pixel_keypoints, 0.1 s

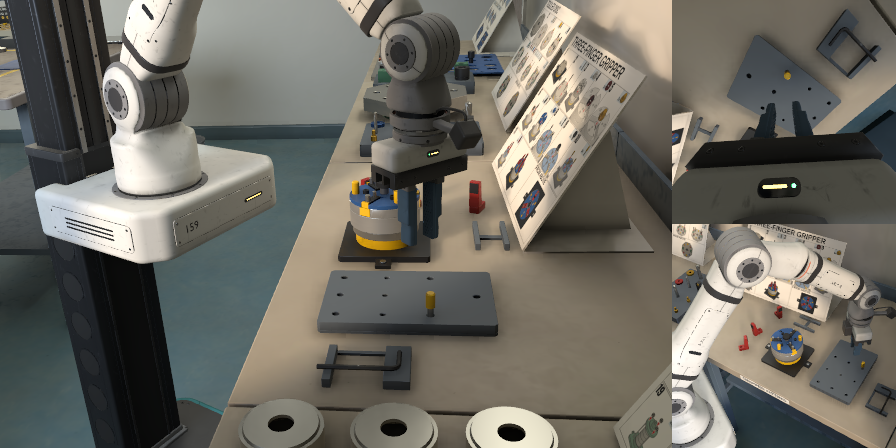R 104 9 865, 5 92 40, -84 25 -48, 24. Base. Camera 468, -5 -92 -39

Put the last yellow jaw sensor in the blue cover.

R592415485605546485577562485 B500500500
